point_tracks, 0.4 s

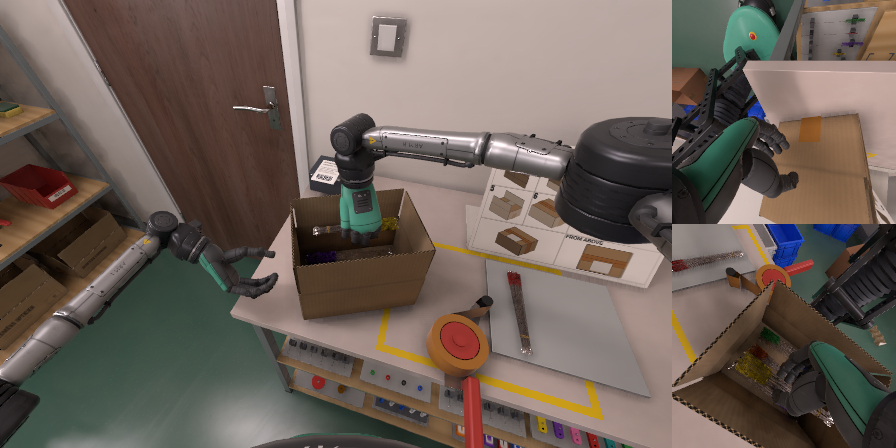R 63 4 613, 0 28 96, 19 94 -28, 14, tips 15 31 124, 21 61 125, 4 61 125, -12 59 121, -28 57 109. L -143 92 606, 99 -10 13, -6 -97 -23, 36, tips 15 -21 124, 21 -72 125, 4 -72 125, -12 -73 122, -28 -74 109. Base. Head 0 45. Camera 1430, 0 -69 -72
0: (370.4, 206.4, 0.498)
1: (361.9, 217.6, 0.618)
2: (365.3, 232.3, 0.608)
3: (0.015, 0.031, 0.124)
4: (0.021, 0.061, 0.125)
5: (0.004, 0.061, 0.125)
6: (-0.012, 0.059, 0.121)
7: (-0.028, 0.057, 0.109)
10: (211.7, 272.1, 0.589)
11: (267.9, 253.3, 0.599)
12: (270.9, 277.5, 0.612)
13: (0.015, -0.021, 0.124)
14: (0.021, -0.072, 0.125)
15: (0.004, -0.072, 0.125)
16: (-0.012, -0.073, 0.122)
17: (-0.028, -0.074, 0.109)
base: (0.000, 0.000, 0.000)
head: (0.000, 0.786)

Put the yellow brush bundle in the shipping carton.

0: (365.9, 233.0, 0.551)
1: (359.5, 241.2, 0.669)
2: (361.3, 249.3, 0.664)
3: (0.015, 0.049, 0.119)
4: (0.020, 0.051, 0.123)
5: (0.004, 0.056, 0.123)
6: (-0.012, 0.056, 0.121)
7: (-0.028, 0.058, 0.109)
10: (211.4, 272.1, 0.589)
11: (267.6, 253.4, 0.599)
12: (270.6, 277.4, 0.612)
